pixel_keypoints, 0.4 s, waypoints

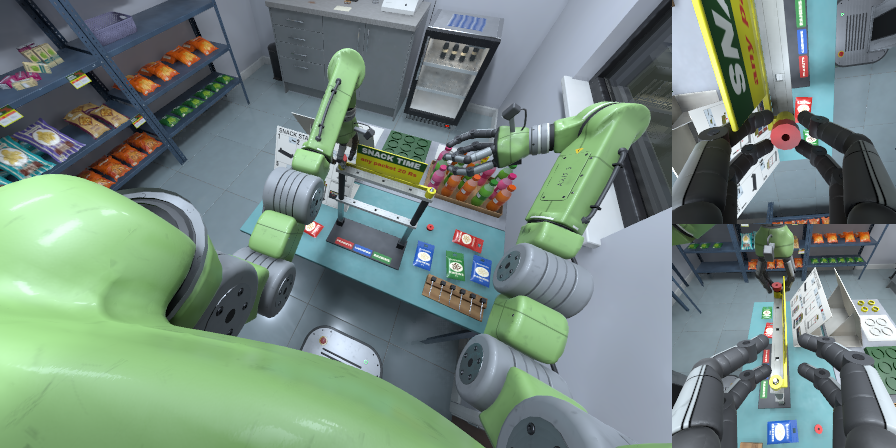R 298 -173 571, -74 0 67, 41 -78 46, 30, tips 19 -23 146, 18 23 147, -18 23 147, -18 -23 147. L 21 -209 717, 0 51 86, -54 72 -44, 25, tips 18 22 147, 18 -19 146, -18 -19 147, -18 21 147. Base. Camera 922, 0 -51 -86

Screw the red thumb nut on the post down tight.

R674381502613408498616387504t500500500i500500499m500500500r500500499 L507351499506407500505395498t500498499i500500501m500500500r500499500 B500499500
